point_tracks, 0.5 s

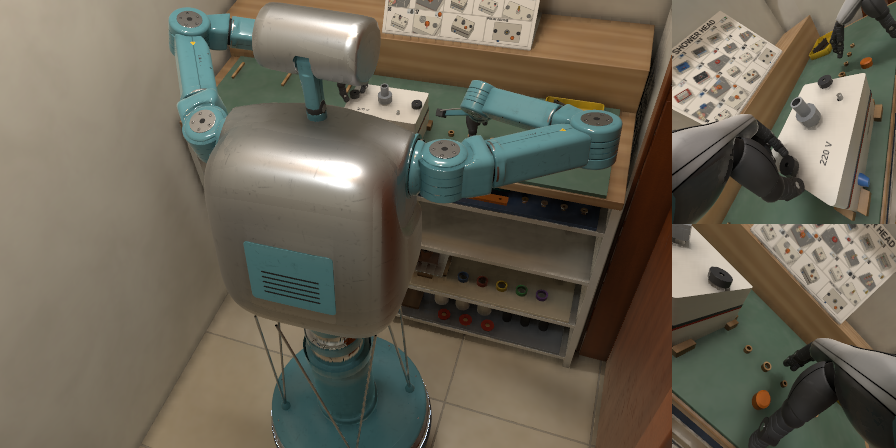R 354 -224 1630, 10 66 75, 32 -73 60, 96, tips 15 -12 123, 21 102 125, 4 106 125. L 49 -347 1712, 10 66 74, -80 50 -33, 23, tips 15 -20 125, 15 -73 125, 6 -43 74. Base. Camera 1984, -10 -66 -74
0: (478.4, 96.1, 1.540)
1: (470.8, 149.6, 1.595)
2: (479.6, 119.7, 1.665)
3: (0.015, -0.012, 0.123)
4: (0.021, 0.102, 0.125)
5: (0.004, 0.106, 0.125)
10: (349.8, 53.3, 1.623)
11: (347.1, 95.5, 1.705)
12: (359.9, 88.6, 1.720)
13: (0.015, -0.020, 0.125)
14: (0.015, -0.073, 0.125)
15: (0.006, -0.043, 0.074)
base: (0.000, 0.000, 0.000)

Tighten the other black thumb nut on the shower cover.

0: (478.5, 96.0, 1.540)
1: (470.9, 149.5, 1.595)
2: (479.7, 119.6, 1.664)
3: (0.016, -0.012, 0.123)
4: (0.021, 0.106, 0.124)
10: (350.1, 53.0, 1.624)
11: (354.3, 96.7, 1.699)
12: (353.8, 86.7, 1.727)
15: (0.006, -0.044, 0.074)
